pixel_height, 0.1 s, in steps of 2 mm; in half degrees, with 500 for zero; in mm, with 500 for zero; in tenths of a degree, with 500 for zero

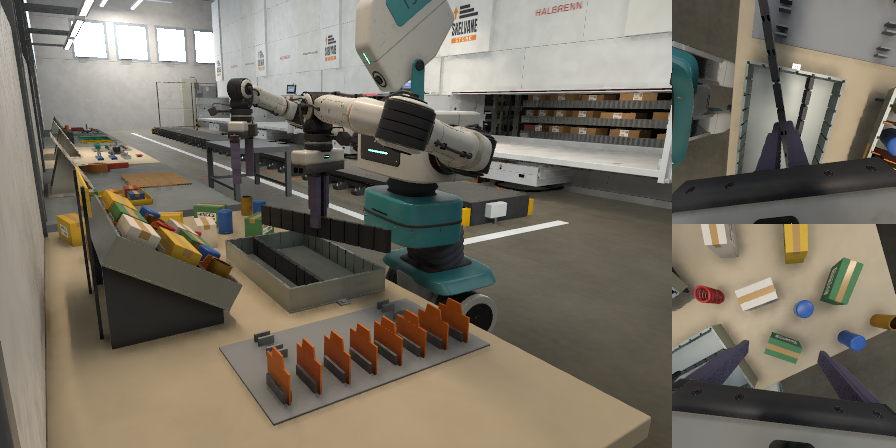R -284 222 1436, 0 100 0, 9 0 100, 128. L -38 267 1046, 0 100 -1, -64 0 -77, 10. Base. Camera 1259, 0 25 97, 100 -1 0

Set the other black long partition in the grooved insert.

R243175519500500500500 L315221492501518500490 B500500500
